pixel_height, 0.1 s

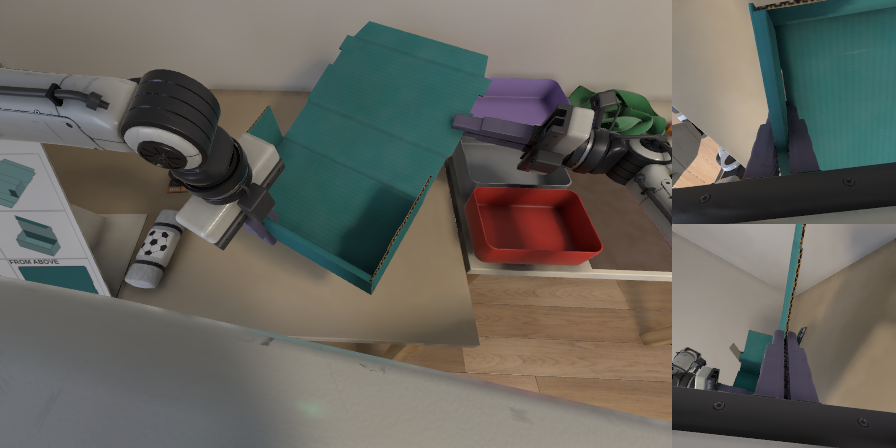R 212 349 419, -92 6 39, 18 94 29, 2. L -104 419 246, 11 98 17, 52 -20 83, 9. Base. Head 12 58. Camera 543, 0 85 53, 100 0 0

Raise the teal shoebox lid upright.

R459120205509499495498 L270232123500500500498 B500500500
